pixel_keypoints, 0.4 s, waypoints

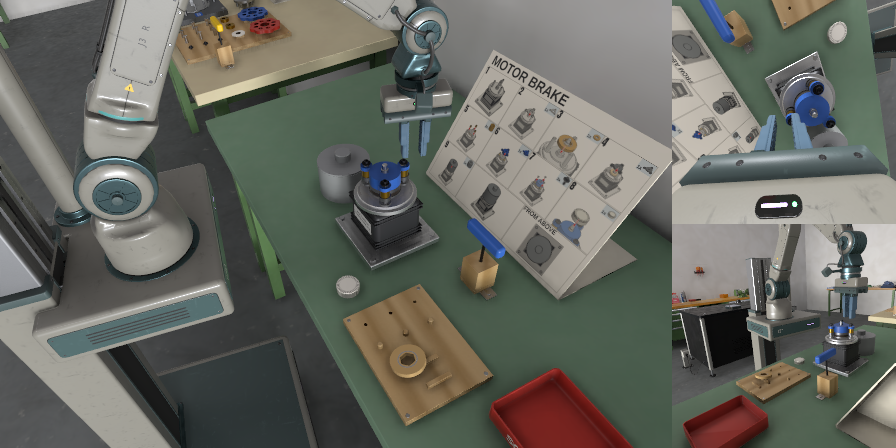R 139 -135 876, 8 71 70, -99 12 -1, 21. Base. Camera 737, -8 -71 -70

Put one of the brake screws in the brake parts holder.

R567309542576400529556391547 B500500500
